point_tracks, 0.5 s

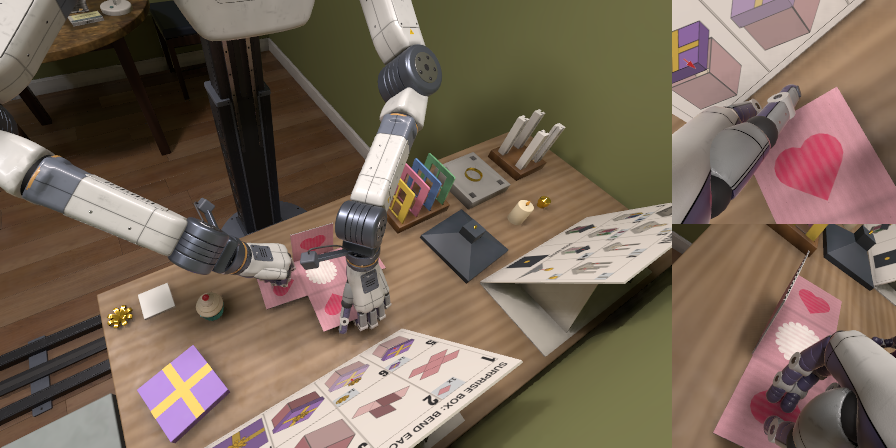R -136 110 714, -7 59 80, 92 -26 28, 9, tips 15 35 124, 24 59 125, 6 59 126, -10 40 66, -22 39 59. L 27 158 716, -24 31 92, -43 -88 19, 0, tips 65 -96 80, 23 -80 105, 4 -84 111, -14 -78 106, -32 -68 91. Camera 687, 8 -60 -80
0: (266.0, 244.3, 0.618)
1: (264.5, 276.9, 0.710)
2: (277.8, 272.7, 0.718)
3: (0.015, 0.035, 0.124)
4: (0.024, 0.059, 0.125)
5: (0.006, 0.059, 0.126)
6: (-0.010, 0.040, 0.066)
7: (-0.022, 0.039, 0.059)
10: (366.0, 289.9, 0.606)
11: (345.5, 292.9, 0.718)
12: (349.6, 301.6, 0.714)
13: (0.065, -0.096, 0.080)
14: (0.023, -0.080, 0.105)
15: (0.004, -0.084, 0.111)
16: (-0.014, -0.078, 0.106)
17: (-0.032, -0.068, 0.091)

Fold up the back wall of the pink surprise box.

0: (268.1, 249.5, 0.632)
1: (266.4, 280.8, 0.724)
2: (279.4, 276.6, 0.732)
4: (0.024, 0.060, 0.126)
5: (0.006, 0.058, 0.125)
7: (-0.021, 0.039, 0.059)
10: (366.0, 289.7, 0.606)
11: (345.5, 292.7, 0.718)
12: (349.6, 301.4, 0.714)
13: (0.065, -0.096, 0.079)
